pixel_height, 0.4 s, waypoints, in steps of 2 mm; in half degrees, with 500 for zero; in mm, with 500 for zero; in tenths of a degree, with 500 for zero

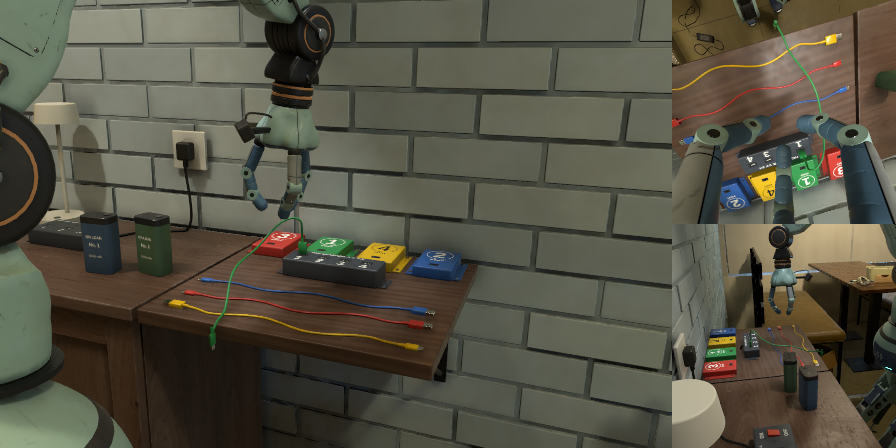R -84 201 855, -13 99 4, -40 -9 91, 33, tips 0 -25 147, 21 12 146, -21 12 146. Base. Camera 1159, 0 26 97, 100 -1 0

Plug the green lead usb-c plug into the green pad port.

R245237462485550493501i501501500m499500500
